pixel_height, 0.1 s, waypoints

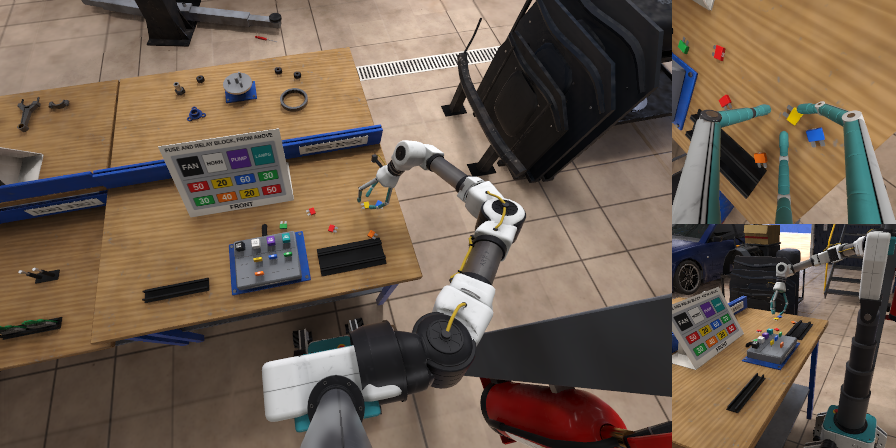R 116 1088 587, -40 91 -9, 89 41 18, 46, tips 0 -29 199, 26 15 200, -26 15 200. Base. Camera 1137, 0 91 41, 100 0 0

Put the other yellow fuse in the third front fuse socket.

R370198048491501549501t500501500i500501500m500500500 B500500500
